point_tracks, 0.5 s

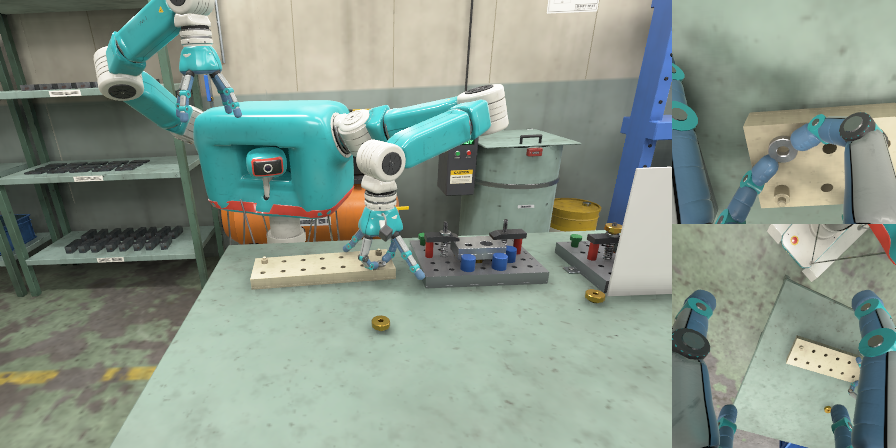R -268 -233 836, 4 93 36, 93 9 -35, 126, tips 0 -73 123, 72 0 123, 0 72 123, -72 0 123. L 89 83 805, 4 93 36, -70 28 -65, 19, tips 0 16 111, 95 0 110, 0 -16 111, -93 0 111. Base. Camera 395, -4 -93 -36
0: (197.3, 48.8, 0.792)
1: (178.9, 111.4, 0.861)
2: (236.5, 111.2, 0.810)
3: (0.000, -0.073, 0.123)
4: (0.072, 0.000, 0.123)
5: (0.000, 0.072, 0.123)
6: (-0.072, 0.000, 0.123)
10: (379.4, 207.9, 0.761)
11: (373.0, 267.6, 0.792)
12: (385.2, 260.9, 0.817)
13: (0.000, 0.016, 0.111)
14: (0.095, 0.000, 0.110)
15: (0.000, -0.016, 0.111)
16: (-0.093, 0.000, 0.111)
base: (0.000, 0.000, 0.000)

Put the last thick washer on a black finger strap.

10: (379.6, 205.7, 0.759)
11: (375.8, 264.2, 0.795)
12: (382.9, 260.3, 0.810)
13: (0.000, 0.014, 0.110)
14: (0.089, 0.000, 0.114)
15: (0.000, -0.012, 0.109)
16: (-0.088, 0.000, 0.115)
